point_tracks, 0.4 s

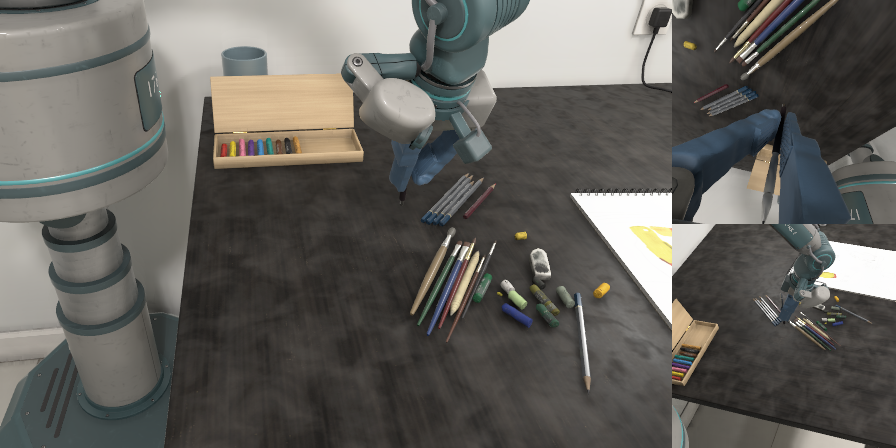R 83 -60 661, -12 53 84, -97 10 -20, 7. Camera 1190, 3 -82 -57
0: (429.6, 103.7, 0.560)
1: (413.6, 173.3, 0.663)
2: (393.0, 175.1, 0.658)

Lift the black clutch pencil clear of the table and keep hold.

done
